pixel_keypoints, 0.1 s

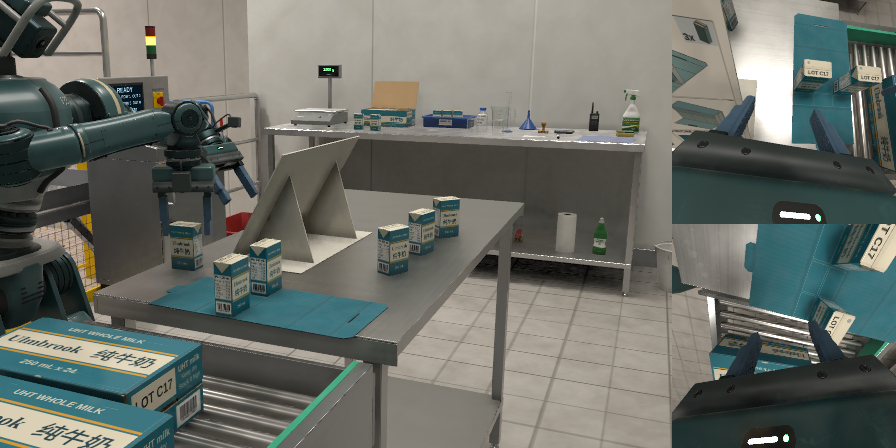R -282 9 1354, 0 98 22, 100 -2 6, 66. L -210 -64 1550, 54 83 -17, -55 19 -81, 78. Base. Camera 471, 0 -97 -23

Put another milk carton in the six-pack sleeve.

R335409507315504503361501512 L375388500 B500500500
